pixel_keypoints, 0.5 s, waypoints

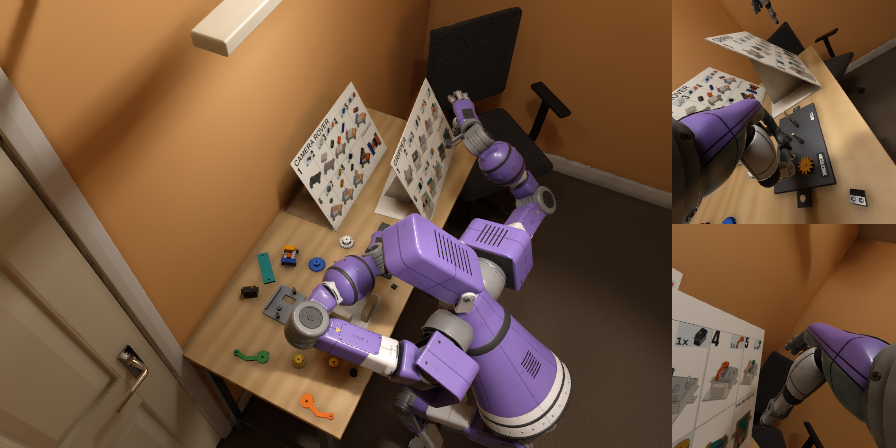R 388 -361 1789, -5 -8 100, -9 -99 -8, 96, tips 15 -12 123, 21 106 124, 4 106 125, -13 107 122. L 146 94 1683, -1 44 90, -20 88 -43, 4, tips 18 -33 106, 18 -59 108, 7 -45 63, -10 -43 56. Base. Camera 1495, -2 -58 -82

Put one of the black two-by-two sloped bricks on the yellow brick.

R626329500617362500614310500t500500500i500500500m500500500r500500500 L490507494486533497487526494t500495498i501507496m500501501r500500500 B500500500
